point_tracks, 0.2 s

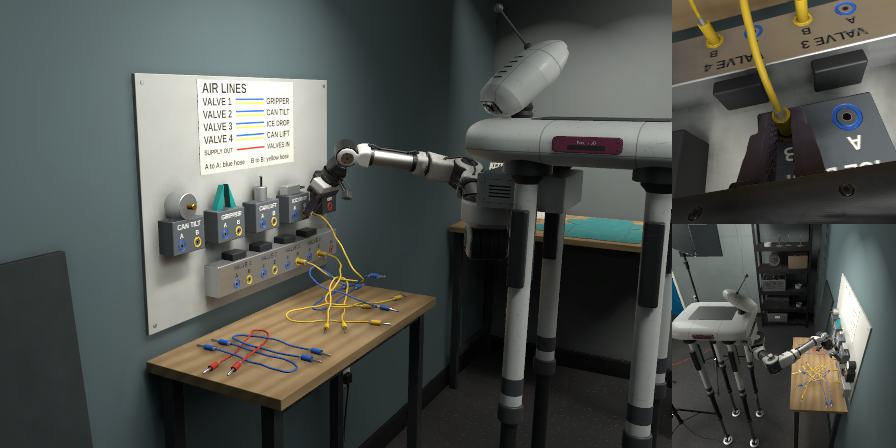R -80 -40 2038, -49 75 45, -51 17 -84, 14. Base. Camera 1491, 0 -98 -19
0: (328.0, 179.4, 1.984)
1: (312.0, 209.0, 2.052)
2: (306.1, 210.7, 2.024)
base: (0.000, 0.000, 0.000)

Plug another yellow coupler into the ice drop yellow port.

0: (328.5, 179.6, 1.984)
1: (313.5, 208.6, 2.058)
2: (305.2, 211.0, 2.018)
